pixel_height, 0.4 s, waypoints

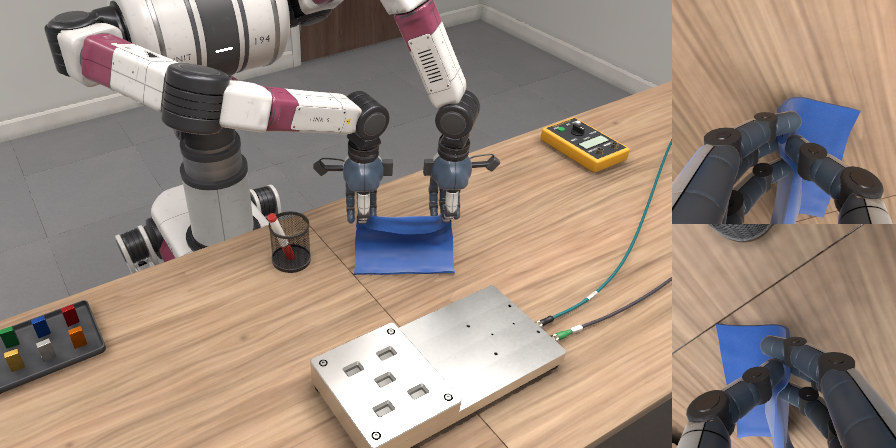R 46 829 1067, 0 100 2, -4 -2 100, 3, tips 0 -8 144, 23 -8 143, 0 12 147, -23 1 145. L 219 832 1075, 0 100 2, 5 2 -100, 2, tips 0 9 144, 23 4 143, 0 -11 147, -23 2 145. Camera 920, -1 62 78, 100 1 0

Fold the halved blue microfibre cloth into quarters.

R360217072500500500497t500513494i500501500m500491497r500496498 L443215069501500500498t500487494i500500500m500511496r500505498
